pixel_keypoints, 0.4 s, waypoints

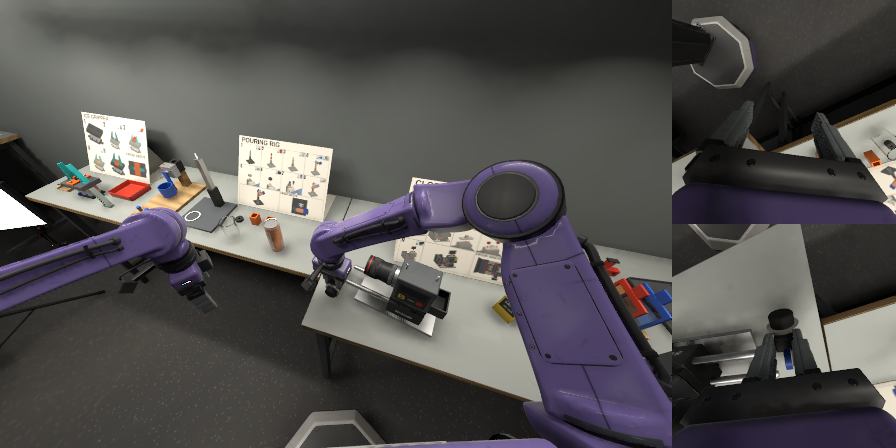R -6 171 671, 5 64 77, -89 -32 32, 25. L -315 161 540, 0 71 71, -53 -60 60, 82. Base. Camera 1537, 0 -70 -71

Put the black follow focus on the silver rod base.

R495550489500583497494579485 L345554500 B500500500
